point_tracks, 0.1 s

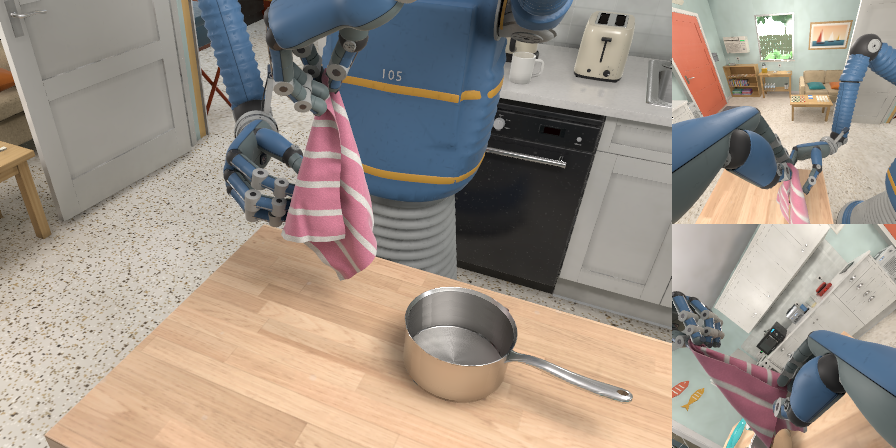R -61 -64 986, 75 48 -45, -65 43 -63, 28, tips 26 48 198, 37 102 200, 7 102 199, -22 102 194. L -15 -207 801, 4 46 88, 99 6 -8, 0, tips 26 -67 198, 36 -87 202, 8 -81 199, -22 -81 194. Camera 737, 1 -82 -57
0: (252.7, 156.8, 1.040)
1: (309.2, 181.2, 1.001)
2: (290.2, 191.7, 0.971)
3: (0.026, 0.048, 0.198)
4: (0.037, 0.102, 0.200)
5: (0.007, 0.102, 0.199)
6: (-0.022, 0.102, 0.194)
10: (318.7, 8.7, 0.694)
11: (331.7, 76.7, 0.800)
12: (317.6, 76.2, 0.801)
13: (0.026, -0.067, 0.198)
14: (0.036, -0.087, 0.202)
15: (0.008, -0.081, 0.199)
16: (-0.022, -0.081, 0.194)

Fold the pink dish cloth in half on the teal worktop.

0: (252.7, 156.8, 1.040)
1: (309.2, 181.1, 1.001)
2: (290.2, 191.7, 0.971)
3: (0.027, 0.047, 0.197)
4: (0.037, 0.102, 0.199)
10: (318.5, 8.7, 0.694)
11: (331.6, 76.8, 0.800)
12: (317.5, 76.2, 0.801)
13: (0.030, -0.099, 0.185)
14: (0.035, -0.062, 0.192)
15: (0.008, -0.074, 0.195)
